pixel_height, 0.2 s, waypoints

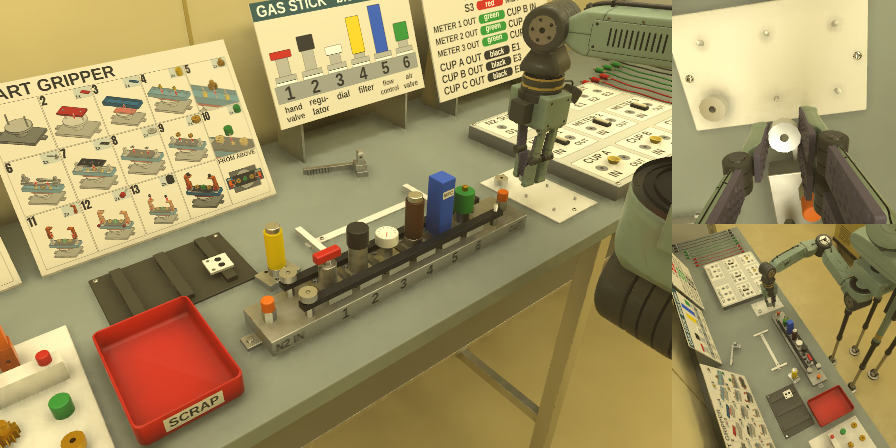R 318 459 851, 0 100 0, 45 0 -89, 22. Base. Camera 526, -2 55 84, 100 4 0

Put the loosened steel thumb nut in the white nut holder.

R527177047500534500491 B500500500
